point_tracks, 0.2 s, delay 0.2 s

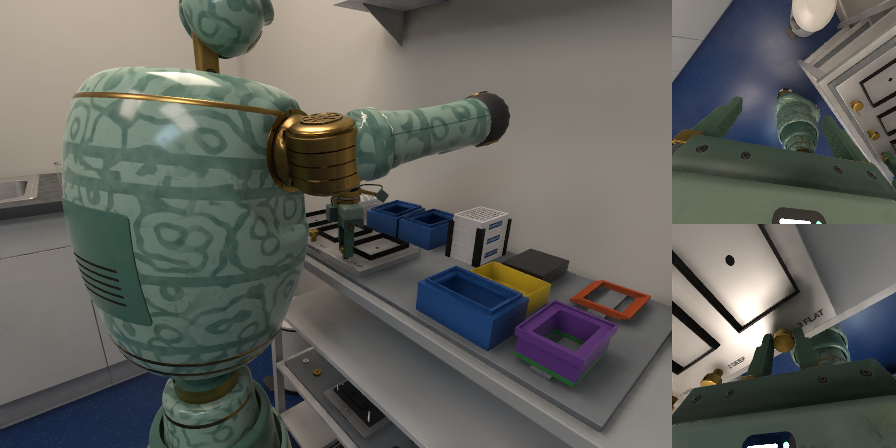R 24 61 872, 0 94 33, 29 32 -90, 29. L -348 -192 1093, -1 94 33, 96 10 -25, 110. Base. Camera 400, 1 -94 -33
0: (345.2, 200.3, 0.832)
1: (341.8, 244.3, 0.894)
2: (348.2, 252.1, 0.849)
10: (216.3, 118.8, 1.053)
11: (239.5, 161.0, 1.077)
12: (201.7, 158.7, 1.110)
base: (0.000, 0.000, 0.000)

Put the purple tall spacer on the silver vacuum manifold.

0: (345.7, 198.6, 0.829)
1: (341.3, 241.7, 0.898)
2: (349.5, 251.6, 0.842)
10: (216.3, 118.8, 1.053)
11: (239.6, 161.0, 1.077)
12: (201.7, 158.7, 1.110)
